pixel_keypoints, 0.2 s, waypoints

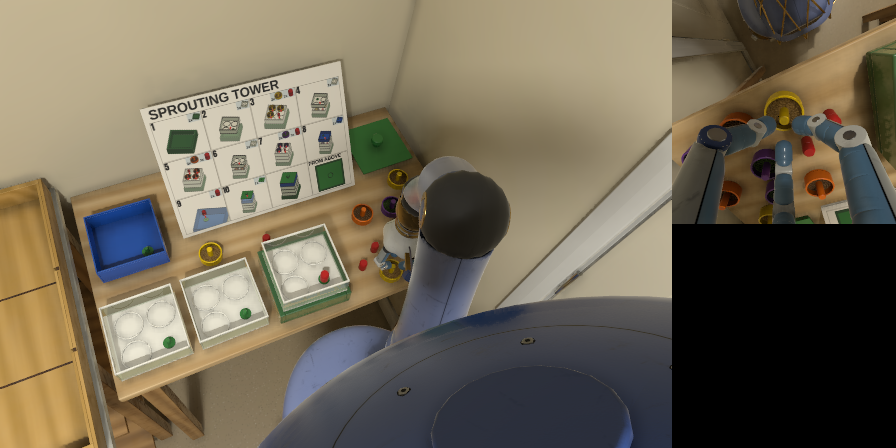R 126 77 1106, -9 49 87, -86 -48 19, 19, tips 0 -17 147, 15 9 146, -16 9 147. Base. Camera 1047, 9 -49 -86

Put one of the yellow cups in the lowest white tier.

R567515508566563506547547507t500497500i502501501m498501500
